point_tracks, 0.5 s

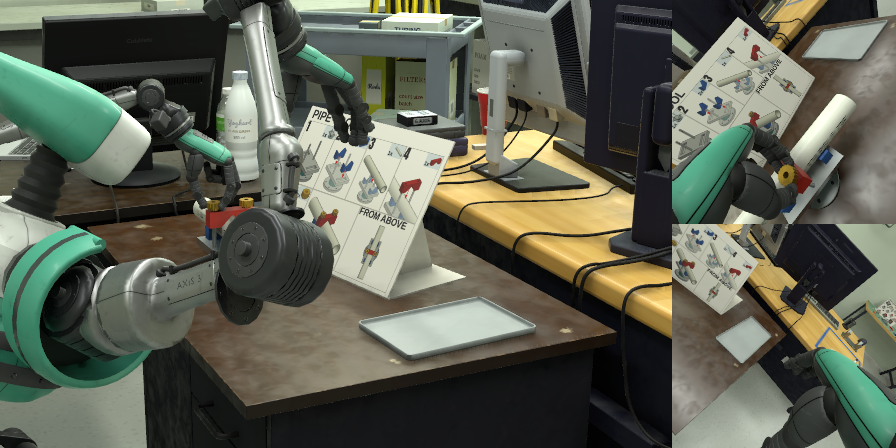R -29 -107 1434, 0 96 29, 77 -18 62, 96, tips 15 -12 123, 21 106 124, 4 106 125, -13 107 122, -28 104 102. L -225 -40 2036, -1 96 29, -99 2 -11, 18, tips 15 -31 124, 24 -64 125, 6 -64 124, -10 -40 64, -21 -39 57. Base. Camera 700, 0 -96 -29
0: (312.1, 45.8, 1.399)
1: (276.1, 146.2, 1.398)
2: (346.6, 133.7, 1.470)
3: (0.015, -0.012, 0.123)
4: (0.021, 0.106, 0.124)
5: (0.004, 0.106, 0.125)
6: (-0.013, 0.107, 0.122)
7: (-0.028, 0.104, 0.102)
10: (210.1, 136.4, 2.001)
11: (200.9, 201.2, 2.034)
12: (221.8, 200.9, 2.038)
13: (0.015, -0.031, 0.124)
14: (0.024, -0.064, 0.125)
15: (0.006, -0.064, 0.124)
16: (-0.010, -0.040, 0.064)
17: (-0.021, -0.039, 0.057)
base: (0.000, 0.000, 0.000)

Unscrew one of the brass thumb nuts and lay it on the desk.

0: (312.7, 46.3, 1.400)
1: (276.7, 146.6, 1.399)
2: (347.3, 134.2, 1.470)
10: (210.4, 135.7, 2.001)
11: (209.4, 202.0, 2.024)
12: (214.6, 198.9, 2.045)
13: (0.017, -0.050, 0.117)
14: (0.023, -0.054, 0.122)
15: (0.005, -0.055, 0.122)
16: (-0.010, -0.040, 0.059)
17: (-0.021, -0.040, 0.053)
